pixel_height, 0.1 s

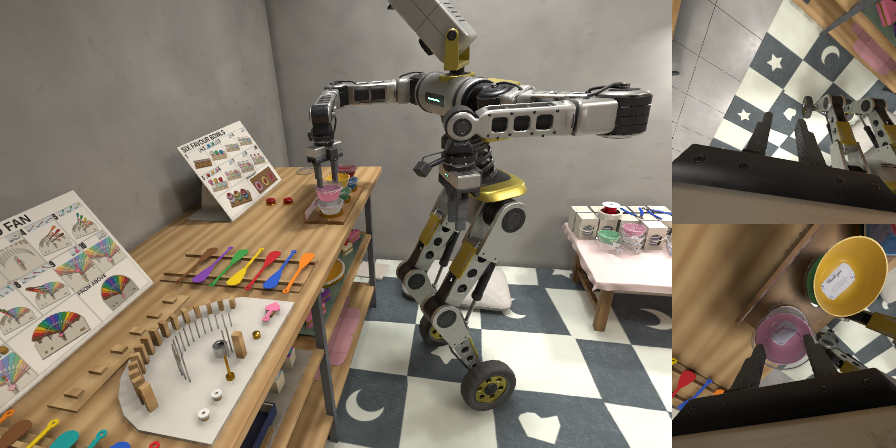R -66 423 1227, 0 100 0, 74 0 67, 53. L 226 386 786, 0 100 0, -10 0 100, 32. Base. Camera 552, -4 43 90, 100 9 0

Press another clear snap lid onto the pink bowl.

R327184117500500500492 L456220166 B500500500
